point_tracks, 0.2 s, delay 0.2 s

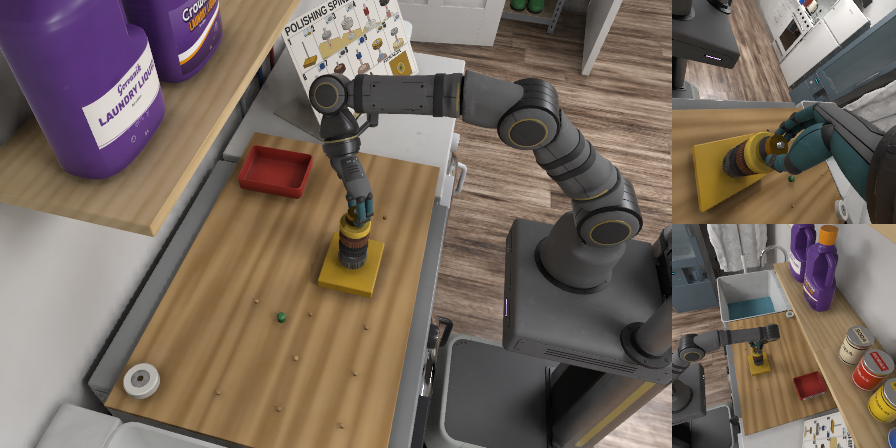R 37 -21 957, -3 64 77, 36 72 -59, 26, tips 12 19 104, 20 58 105, 6 57 105. Base. Camera 902, 3 -64 -76
0: (359.8, 163.0, 0.865)
1: (350.5, 202.4, 0.971)
2: (360.1, 220.2, 0.944)
3: (0.012, 0.019, 0.104)
4: (0.020, 0.058, 0.105)
5: (0.006, 0.057, 0.105)
base: (0.000, 0.000, 0.000)

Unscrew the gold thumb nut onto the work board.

0: (359.2, 162.8, 0.867)
1: (350.2, 206.2, 0.966)
2: (360.7, 216.1, 0.951)
3: (0.013, 0.033, 0.101)
4: (0.019, 0.051, 0.103)
5: (0.005, 0.051, 0.103)
